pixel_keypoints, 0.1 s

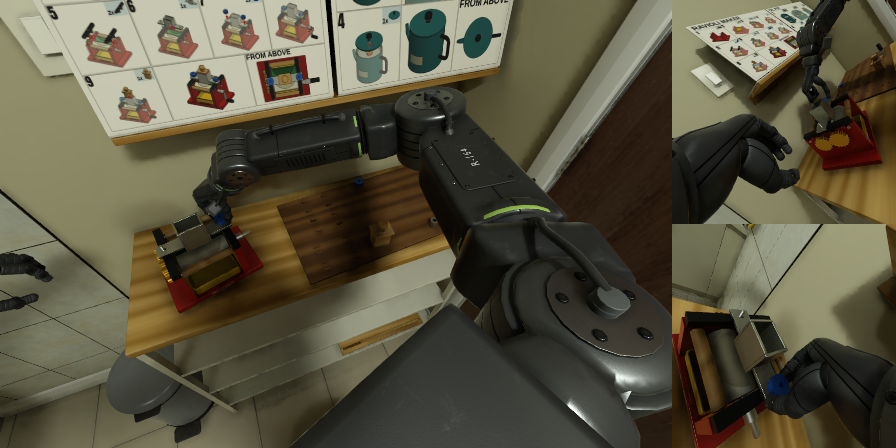R -246 -15 618, 1 63 78, -91 -31 26, 17, tips 14 19 104, 12 61 106, 5 38 58, -9 35 52, -18 34 48. L -462 97 448, 16 25 95, -33 93 -19, 20, tips 12 -23 104, 18 -56 105, 3 -55 105, -10 -56 102, -23 -58 92. Base. Head -38 50. Camera 605, 0 -65 -76

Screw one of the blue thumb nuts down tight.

R363424501390491502378485499t486503500i514496500m500500499r500500500l500500500 L110586501193613500208572502t500500500i500500500m500500500r500499500l500499500 B500500500 E500500
